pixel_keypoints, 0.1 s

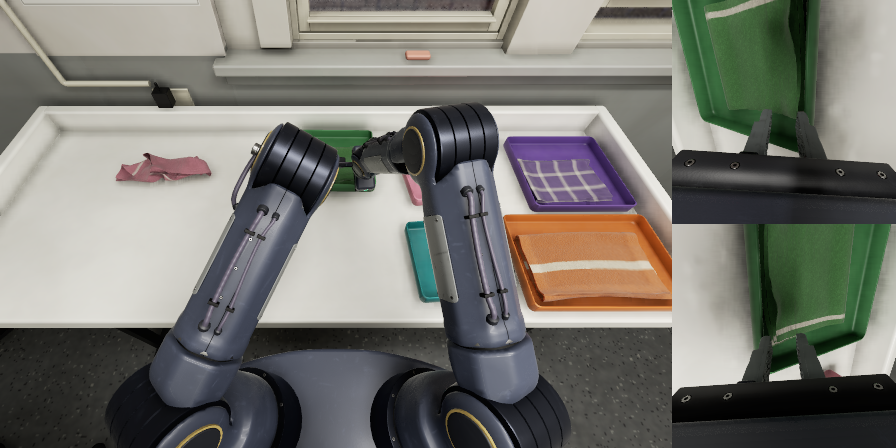R 65 -142 915, -6 1 100, -8 -100 1, 27. L -65 -144 916, 8 5 100, -12 99 -4, 27. Base. Head 0 56. Camera 749, 0 -56 -83

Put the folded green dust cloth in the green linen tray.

R527408476522430479522410479 L468404477476429480477410480 B500500500 E500500
